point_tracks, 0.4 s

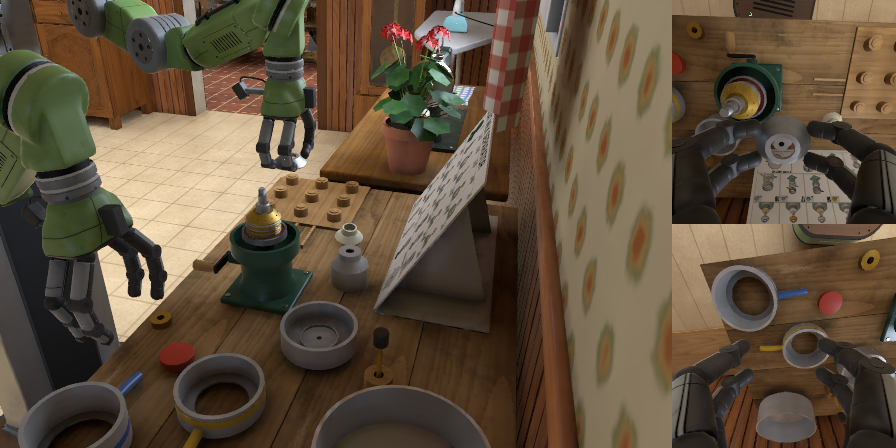R -257 101 643, 16 89 42, 37 -45 81, 72, tips 18 -44 147, 18 44 147, -18 44 147, -18 -44 147. L -80 -103 931, 0 87 49, 28 -47 84, 43, tips 18 29 131, 18 -30 131, -18 -31 131, -18 29 131. Base. Camera 574, 1 -88 -48
0: (83.0, 217.0, 0.592)
1: (90.2, 331.5, 0.606)
2: (144.0, 287.0, 0.680)
3: (0.018, -0.044, 0.147)
4: (0.018, 0.044, 0.147)
5: (-0.018, 0.044, 0.147)
6: (-0.018, -0.044, 0.147)
10: (285.0, 93.8, 0.872)
11: (294.6, 156.2, 0.957)
12: (281.6, 170.0, 0.905)
13: (0.018, 0.029, 0.131)
14: (0.018, -0.030, 0.131)
15: (-0.018, -0.031, 0.131)
16: (-0.018, 0.029, 0.131)
base: (0.000, 0.000, 0.000)

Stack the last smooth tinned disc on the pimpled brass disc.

0: (82.9, 217.3, 0.592)
1: (90.1, 331.8, 0.605)
2: (144.0, 287.2, 0.680)
10: (256.5, 109.6, 0.824)
11: (266.9, 175.8, 0.903)
12: (255.2, 187.5, 0.863)
13: (0.018, 0.025, 0.130)
14: (0.018, -0.023, 0.129)
15: (-0.018, -0.024, 0.129)
16: (-0.018, 0.023, 0.129)
